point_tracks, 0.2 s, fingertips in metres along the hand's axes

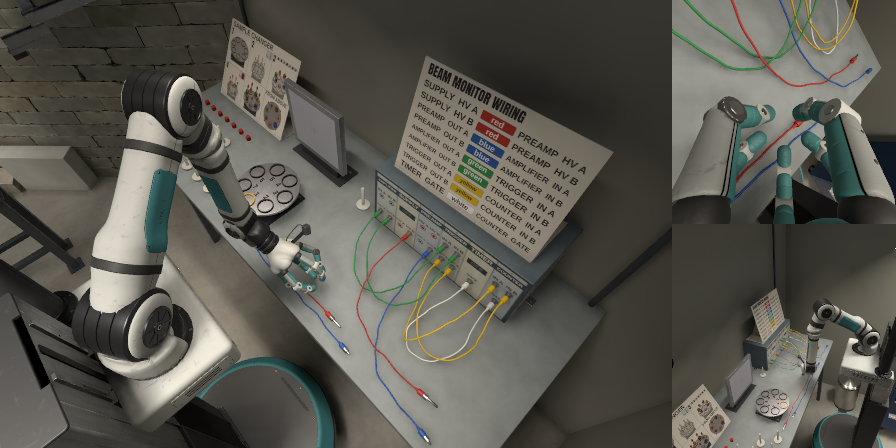R -59 149 1092, 72 61 33, -55 79 -27, 43, tips 0 -29 146, 28 -9 147, 17 24 146, -17 24 146, -28 -9 146. Base. Camera 1064, -7 -56 -82
0: (279.7, 251.6, 1.052)
1: (319.9, 268.2, 1.100)
2: (306.8, 287.3, 1.083)
3 thumb: (0.000, -0.029, 0.146)
4 index: (0.028, -0.009, 0.147)
5 middle: (0.017, 0.024, 0.146)
6 ring: (-0.017, 0.024, 0.146)
7 little: (-0.028, -0.009, 0.146)
base: (0.000, 0.000, 0.000)

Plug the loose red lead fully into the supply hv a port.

0: (280.4, 252.4, 1.065)
1: (318.9, 273.4, 1.105)
2: (303.3, 290.5, 1.093)
4 index: (0.029, -0.009, 0.146)
7 little: (-0.029, -0.009, 0.146)
